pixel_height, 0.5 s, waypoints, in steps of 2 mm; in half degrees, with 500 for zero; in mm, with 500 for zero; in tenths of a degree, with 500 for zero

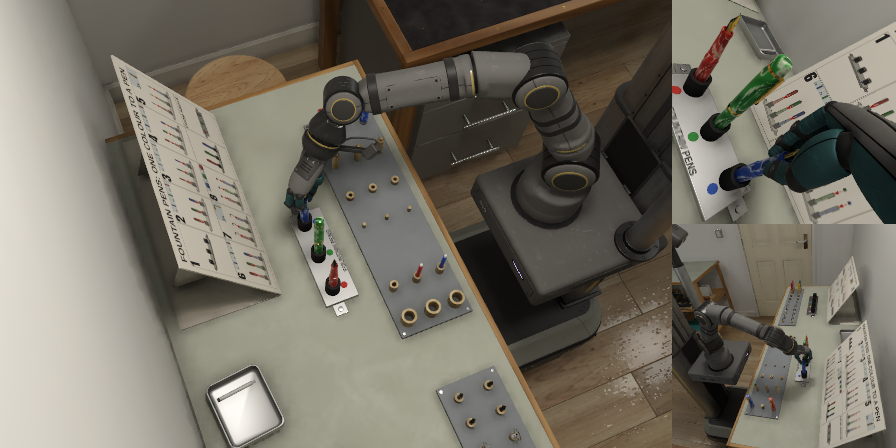R -18 1184 609, 0 100 2, -65 1 -76, 3, tips 13 32 104, 18 49 105, 4 47 105. Base. Camera 2148, 3 90 43, 100 -3 0

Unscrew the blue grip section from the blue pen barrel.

R304199482499407499497t501511496i499490496m500496498 B500500500
